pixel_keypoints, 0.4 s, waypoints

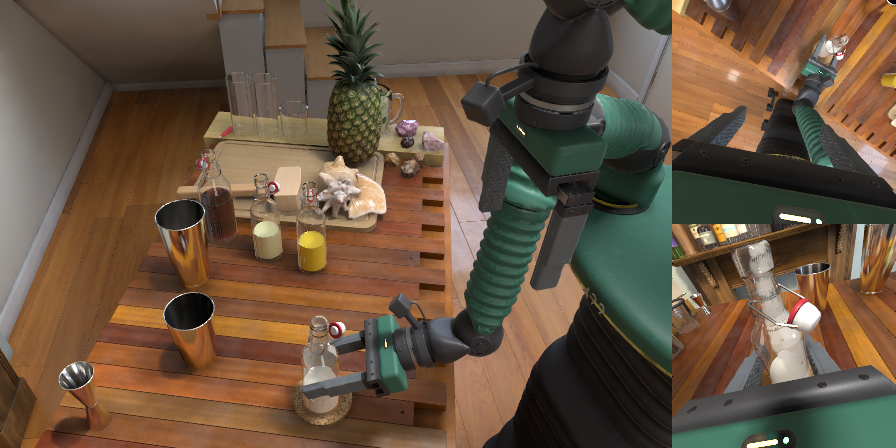R -36 231 875, -92 29 25, 0 -65 76, 56. L 187 12 582, 0 76 65, -23 -63 74, 110. Base. Camera 1830, 0 -76 -65

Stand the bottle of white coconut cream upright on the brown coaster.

R548692502475765487478677515 L705367501 B500500500
